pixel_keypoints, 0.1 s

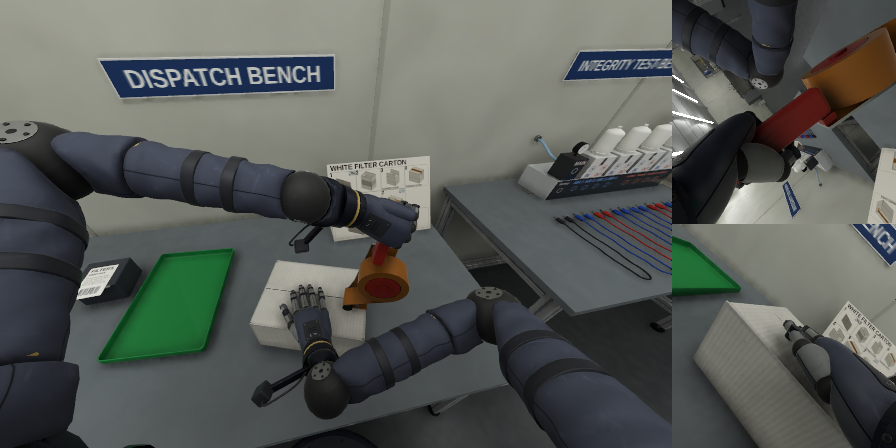R -77 261 562, -11 47 88, -27 -86 43, 22, tips 55 104 74, 27 136 103, 5 146 110, -17 140 102, -40 123 85. L 131 -12 447, 55 -28 78, -71 -65 27, 0, tips 36 -61 103, 20 -34 73, 5 -33 71, -9 -30 67, -20 -29 65. Base. Head 7 41. Camera 1413, 0 -75 -66

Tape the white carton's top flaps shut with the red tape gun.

R467651463469670469466648465t500500500i500502498m501492506r500503497l500500500 L539520508560486505568495505t499498499i500490480m499491485r498489483l496489481
